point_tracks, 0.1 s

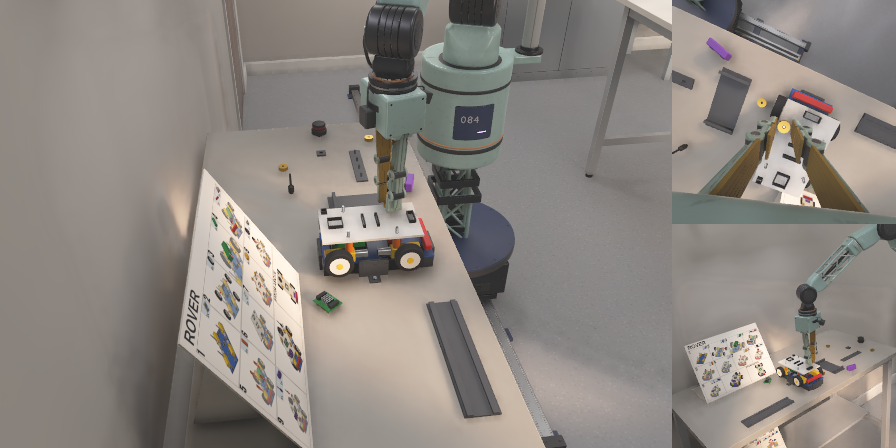R 110 -58 1244, 3 81 58, 37 53 -76, 30. Base. Camera 798, -3 -81 -58
0: (390.0, 142.7, 1.174)
1: (383.2, 188.8, 1.263)
2: (393.7, 200.7, 1.225)
base: (0.000, 0.000, 0.000)

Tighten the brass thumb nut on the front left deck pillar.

0: (389.9, 142.7, 1.174)
1: (379.6, 190.0, 1.259)
2: (397.1, 199.3, 1.229)
